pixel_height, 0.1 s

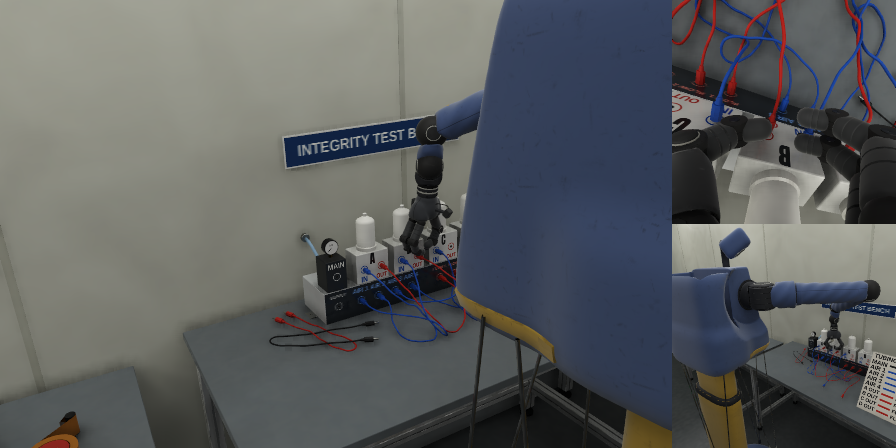R 220 620 1518, -8 99 7, -73 -1 -69, 24, tips 0 -24 159, 15 22 160, -15 22 160. Base. Camera 799, -2 32 95, 100 6 0

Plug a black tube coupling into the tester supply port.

R418252185500457500501t500500500i500500500m500500500 B500500500
